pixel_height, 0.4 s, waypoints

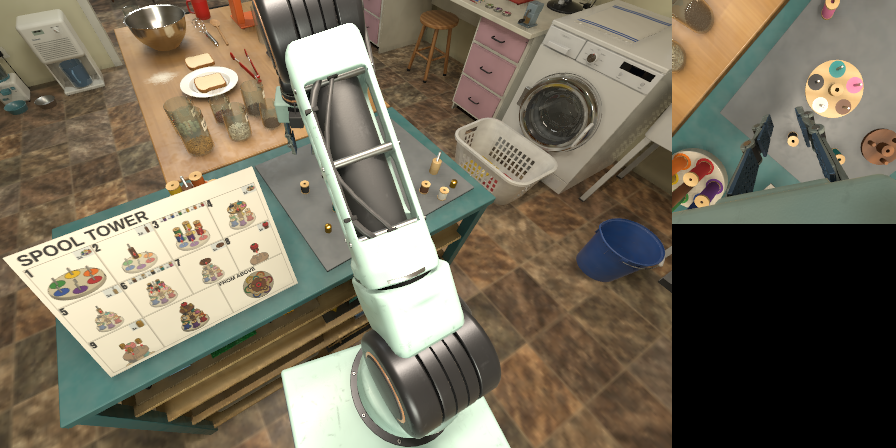R -91 576 680, 0 98 19, 100 0 0, 42. Base. Head -18 54. Camera 696, 0 81 58, 100 0 0

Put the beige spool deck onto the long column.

R345152080498506500500 B500500500
